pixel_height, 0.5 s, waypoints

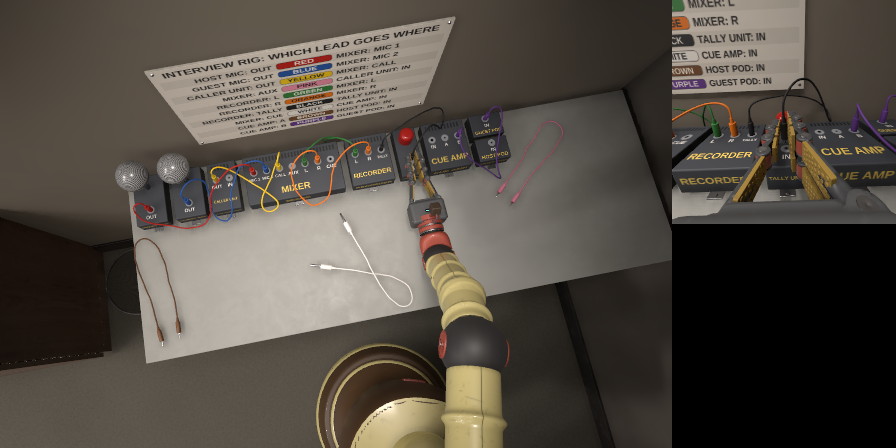R 200 1200 429, -19 7 98, 98 0 19, 11. Base. Camera 1294, -1 98 21, 100 1 0

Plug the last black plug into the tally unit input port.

R412161085500500500489 B500500500
